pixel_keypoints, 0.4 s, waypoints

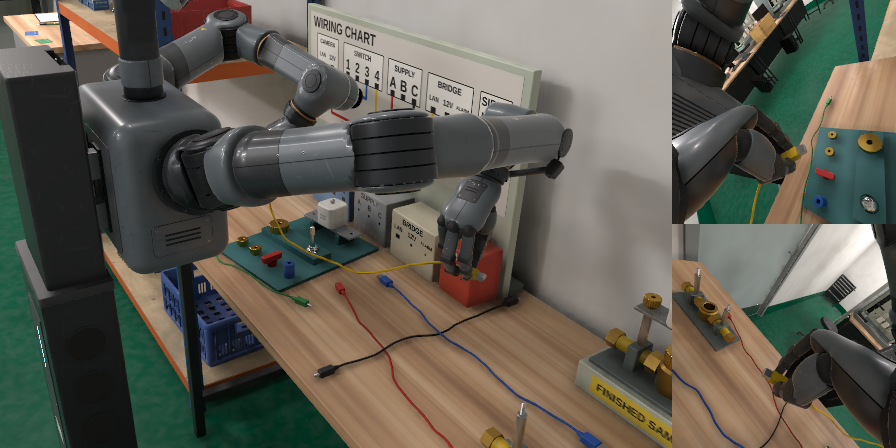R 203 65 1065, -1 89 45, -66 33 -68, 10, tips 16 33 123, 25 59 125, 6 60 124, -13 41 57. L -129 -93 1372, -1 89 45, 100 4 -5, 10, tips 17 -32 124, 25 -59 126, 6 -60 124, -14 -43 56. Base. Camera 747, 2 -89 -45

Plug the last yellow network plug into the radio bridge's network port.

R630452506626554502619561508t503525490i499486495m500489495r500501499 L435341507441426506432425507t503481494i499512496m500508497r500500500 B500500500
